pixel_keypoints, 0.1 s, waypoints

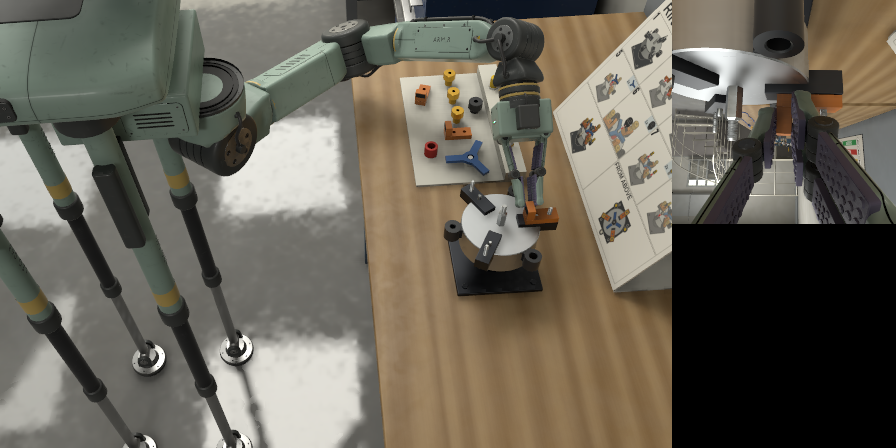R 300 -44 1124, 7 100 -5, 100 -7 0, 11. Base. Camera 1009, -4 -61 -79

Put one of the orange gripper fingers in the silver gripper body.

R684344500682457500696456500 B500500500
